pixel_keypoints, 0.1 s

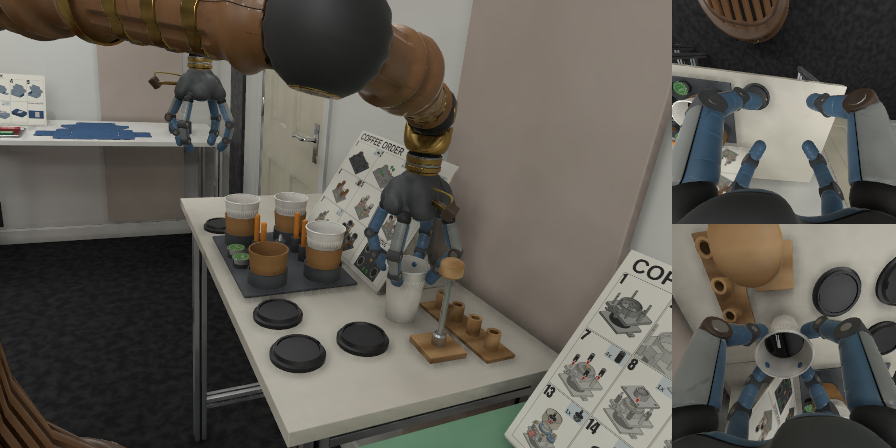R 129 80 887, -9 94 33, -87 -23 42, 69, tips 0 -44 178, 45 0 178, 0 44 178, -45 -1 178. L -349 -212 1268, -8 94 32, -97 -15 20, 92, tips 0 56 179, 56 0 179, 0 -56 179, -56 0 179. Base. Camera 453, 9 -94 -33

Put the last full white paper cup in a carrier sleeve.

R579454492589558496551542489t500508497i489500497m501489497r509500497 L364305500344373501386380499t500501500i500500500m500500500r500500500 B500500500
